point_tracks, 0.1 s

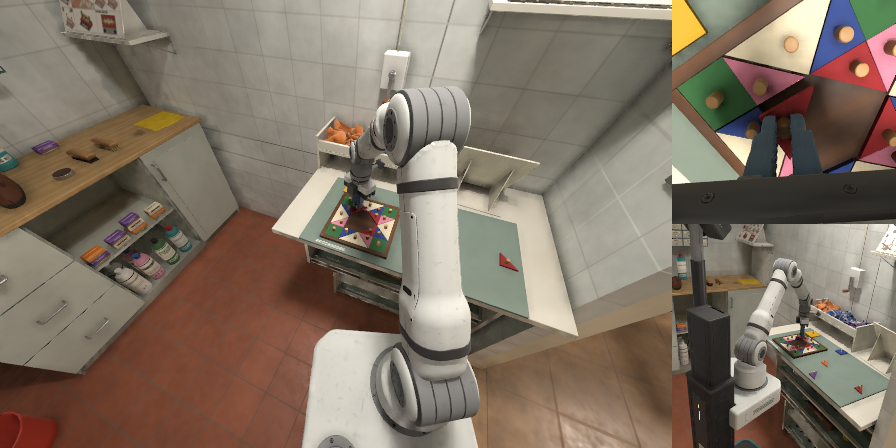R 82 -75 849, 0 65 76, 65 58 -49, 11. Base. Camera 662, 0 -65 -76
0: (359.1, 178.0, 0.757)
1: (353.8, 201.2, 0.857)
2: (359.4, 205.5, 0.842)
base: (0.000, 0.000, 0.000)

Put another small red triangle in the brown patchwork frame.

0: (359.1, 178.8, 0.759)
1: (354.7, 202.5, 0.856)
2: (358.4, 205.4, 0.846)
